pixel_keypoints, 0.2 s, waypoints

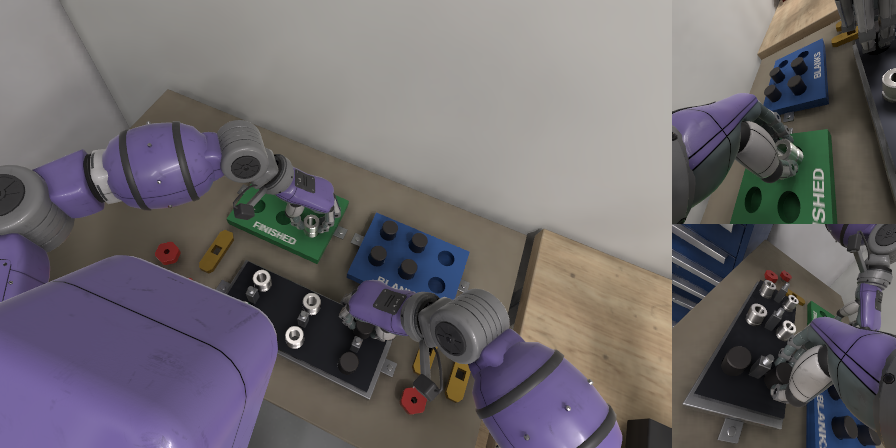R 48 167 657, -7 48 88, -82 -53 22, 23, tips 15 27 124, 24 65 125, 6 65 125, -10 43 56. L -46 0 756, -7 48 87, -100 2 -9, 22, tips 16 -27 124, 24 -64 126, 6 -64 125, -10 -43 56. Camera 709, 7 -48 -87

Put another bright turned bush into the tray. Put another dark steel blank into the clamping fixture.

R539616499536658501520642497t501513496i499494498m501495498r500500500 L477446503468500504483499502t501487496i499508498m500505498r500500500
